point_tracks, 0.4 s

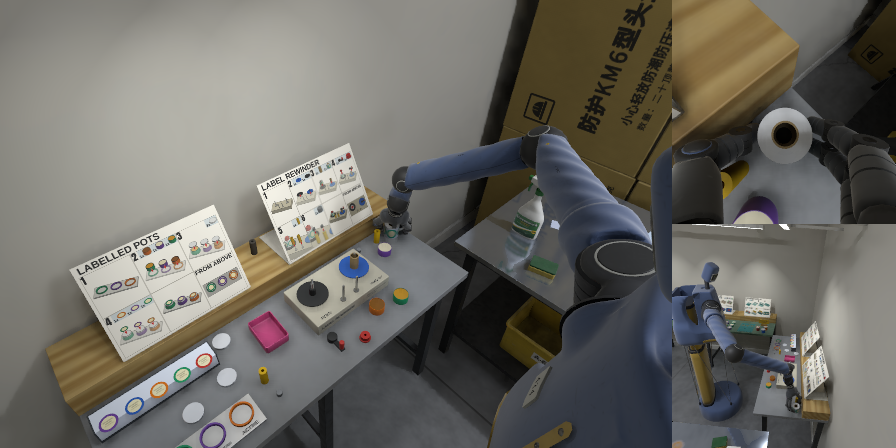R 227 16 1686, 4 36 93, 100 6 -6, 55, tips 0 -40 177, 15 37 178, -15 38 178. Base. Camera 1155, 0 -75 -66
0: (393.4, 215.9, 1.575)
1: (381.4, 226.5, 1.688)
2: (399.7, 227.5, 1.684)
3: (0.000, -0.040, 0.177)
4: (0.015, 0.037, 0.178)
5: (-0.015, 0.038, 0.178)
base: (0.000, 0.000, 0.000)

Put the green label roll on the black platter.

0: (393.4, 214.8, 1.572)
1: (383.6, 225.7, 1.685)
2: (397.5, 226.5, 1.682)
3: (0.000, -0.020, 0.172)
4: (0.015, 0.024, 0.175)
5: (-0.015, 0.023, 0.175)
